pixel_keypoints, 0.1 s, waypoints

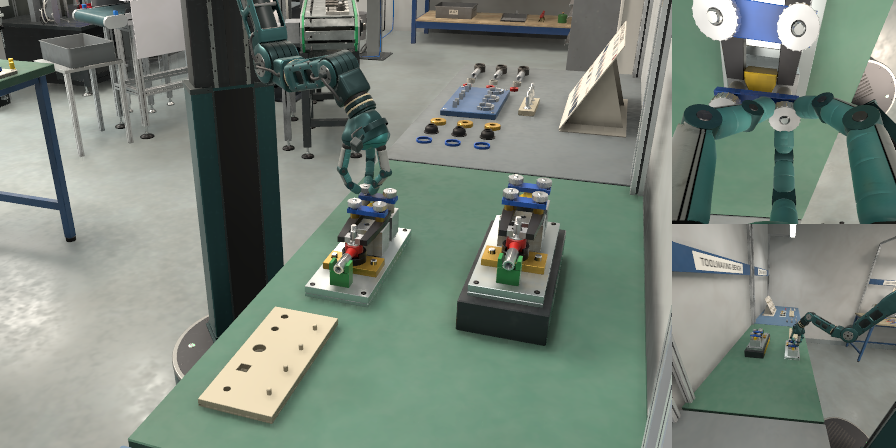R 62 -78 1491, 2 90 43, -73 -28 63, 20, tips 0 -18 151, 16 9 151, -16 9 151. Base. Camera 699, -2 -90 -43

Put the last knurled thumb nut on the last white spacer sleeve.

R530359500534445503525441497t500514493i480490489m520490489 B499500500
